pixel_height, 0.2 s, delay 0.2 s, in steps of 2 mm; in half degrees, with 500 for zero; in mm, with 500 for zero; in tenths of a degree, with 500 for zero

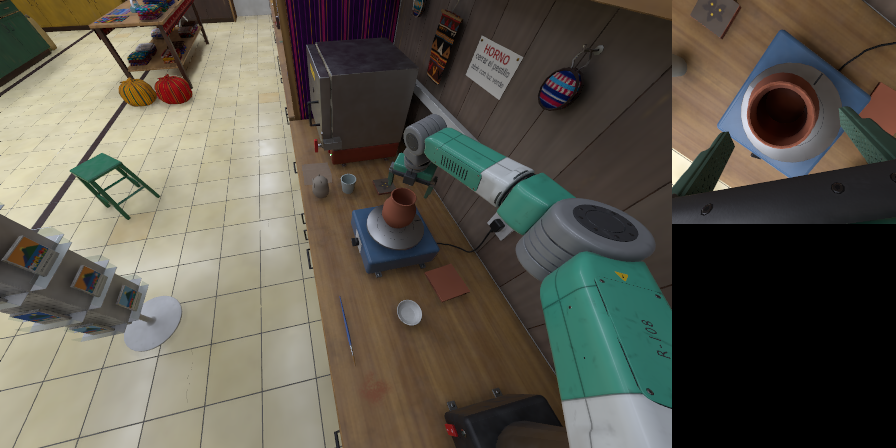R 237 520 528, 12 97 20, 87 0 -49, 110. Base. Camera 1689, 0 81 59, 100 0 0

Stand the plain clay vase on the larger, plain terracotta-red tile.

R407186582501500500500
